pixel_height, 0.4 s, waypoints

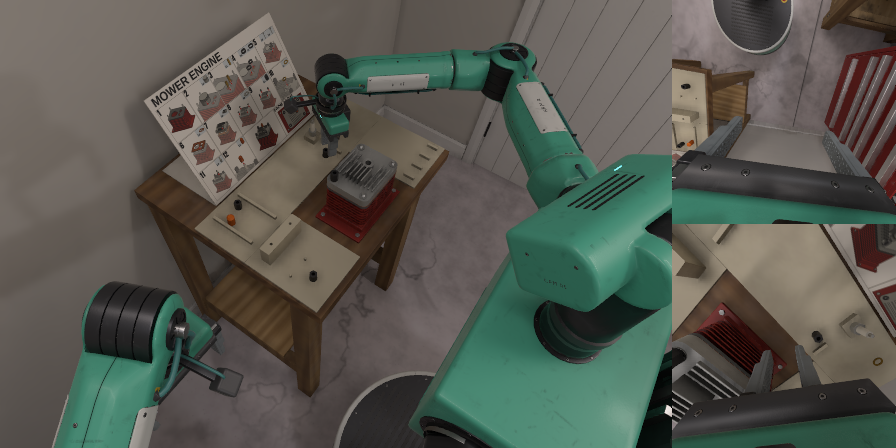R 19 857 802, 0 100 -1, -39 1 92, 31. L -173 642 169, 0 100 0, -58 0 -82, 110. Base. Camera 971, 4 83 55, 100 -4 0

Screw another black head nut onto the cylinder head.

R325141074501410500500 L184381329 B500500500
